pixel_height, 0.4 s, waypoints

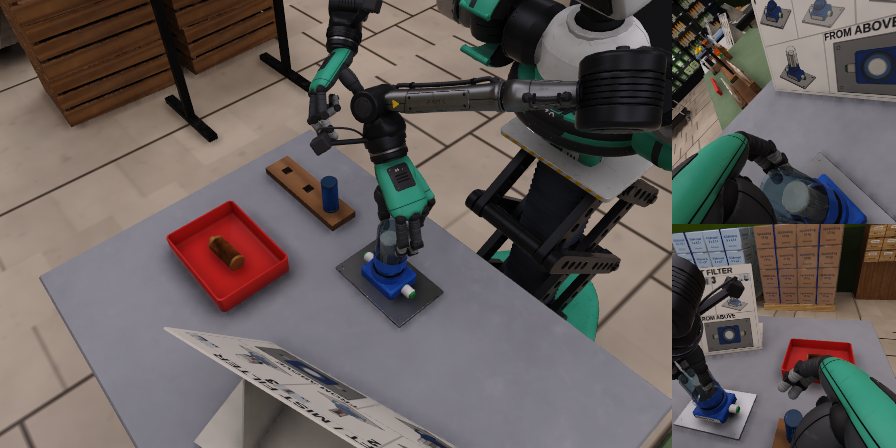R -5 615 796, 37 77 -53, -82 0 -57, 65, tips 15 7 124, 24 86 125, 6 87 125, -9 40 66, -21 39 60. L 67 687 588, -1 100 0, -43 0 90, 47, tips 15 -13 124, 24 -75 125, 7 -74 125, -10 -43 56, -22 -42 50. Base. Camera 809, -3 74 67, 100 5 0

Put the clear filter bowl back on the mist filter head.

R348125194500500500501t500499500i500500500m500500500r500500499l500500500 L392238119500512499485t505454484i497524494m499522492r500500500l500500500
